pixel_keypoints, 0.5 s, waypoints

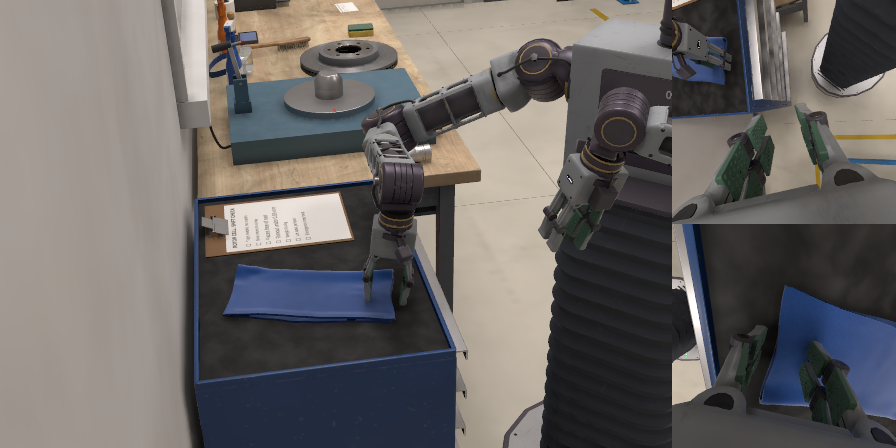R 97 125 1706, -8 86 50, -99 -12 4, 54. L 374 14 1456, -19 73 66, 94 -7 34, 40. Camera 993, -5 -86 -50

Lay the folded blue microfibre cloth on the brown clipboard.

R556523502568606502530599502 L754428500
